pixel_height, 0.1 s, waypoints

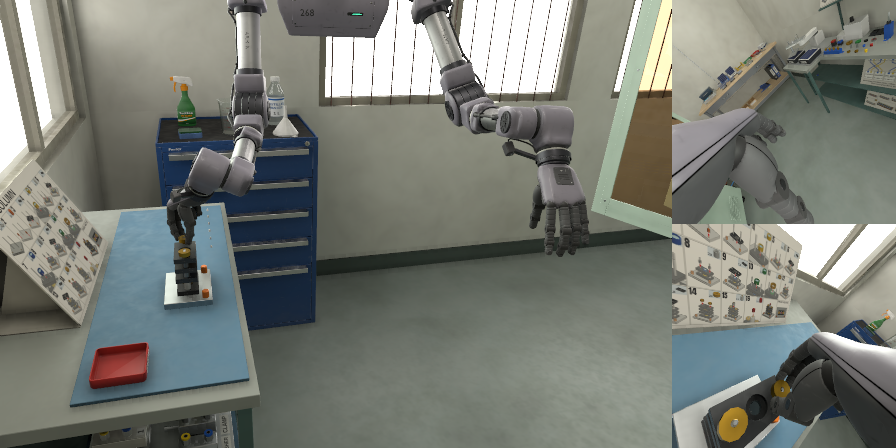R -352 562 1151, 0 100 -1, -73 1 68, 19, tips 14 29 124, 22 63 125, 5 62 125, -12 43 56, -28 41 50. L 421 434 937, 0 100 0, 0 0 100, 96, tips 15 12 123, 26 -105 124, 5 -106 125, -16 -106 122, -40 -102 103. Base. Camera 703, 1 41 91, 100 -3 0

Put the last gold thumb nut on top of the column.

R183236141502534499485t503517495i500494498m500491497r500499500l500500500 L543235269500500500500 B500500500
